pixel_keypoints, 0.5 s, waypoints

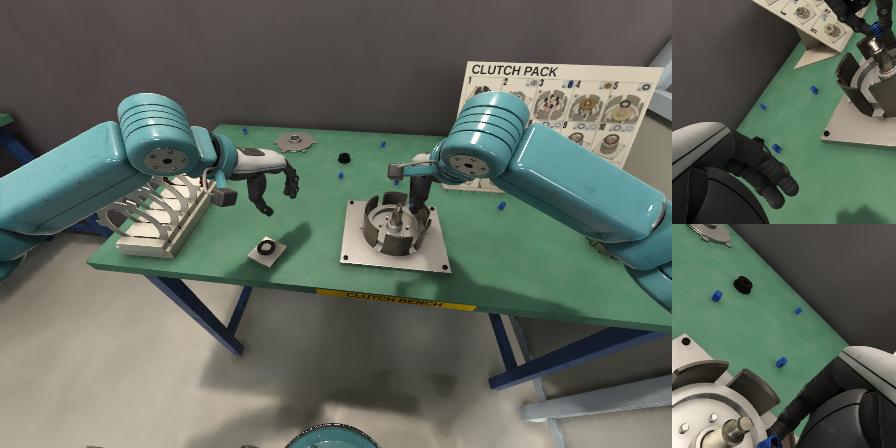R 155 -41 476, 0 67 74, 11 -74 67, 2, tips 15 35 125, 16 59 126, 7 44 69. L -112 -46 470, 7 60 80, -60 67 -44, 42, tips 16 -19 124, 24 -75 125, 7 -76 125. Base. Camera 423, 0 -68 -74

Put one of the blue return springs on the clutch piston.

R588418577572493568571485558t501505499i501496499m500500501 L423387502430481498454448504t500500500i500500500m500500500
